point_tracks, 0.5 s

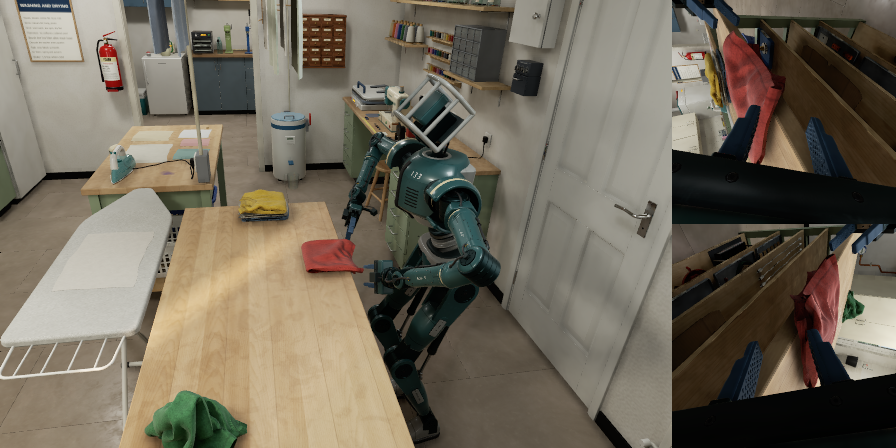R 55 44 1878, -18 80 -58, 19 -55 -81, 49. L 111 181 1610, -49 5 87, 0 100 -6, 50. Base. Camera 1790, 2 -89 -46
0: (353.1, 210.8, 1.948)
1: (346.5, 238.0, 1.906)
2: (350.1, 229.2, 1.850)
10: (386.8, 276.4, 1.506)
11: (366.6, 284.5, 1.608)
12: (366.6, 264.6, 1.612)
base: (0.000, 0.000, 0.000)

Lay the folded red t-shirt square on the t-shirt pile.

0: (353.3, 213.2, 1.940)
1: (345.0, 243.7, 1.919)
2: (352.4, 228.2, 1.821)
10: (385.6, 275.8, 1.518)
11: (364.9, 291.1, 1.618)
12: (365.9, 256.6, 1.627)
